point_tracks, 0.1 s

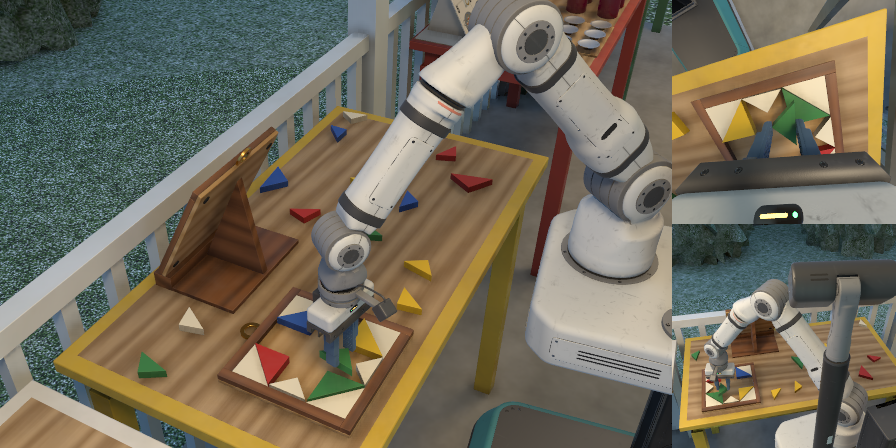R 8 203 1208, 1 80 60, -62 47 -63, 33. Base. Camera 960, -1 -80 -60
0: (340.1, 293.8, 1.137)
1: (350.2, 340.1, 1.225)
2: (329.9, 359.1, 1.192)
base: (0.000, 0.000, 0.000)

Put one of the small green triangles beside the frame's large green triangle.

0: (346.6, 294.5, 1.142)
1: (353.9, 340.5, 1.230)
2: (338.6, 359.6, 1.197)
